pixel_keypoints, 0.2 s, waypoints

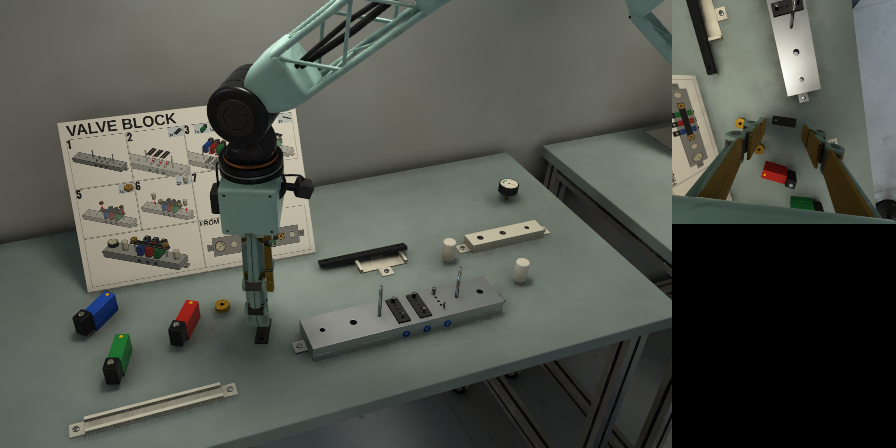R -121 116 1115, -1 81 58, -2 58 -81, 72. Camera 823, 1 -81 -58

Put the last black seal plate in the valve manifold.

R420518502427581500421636503
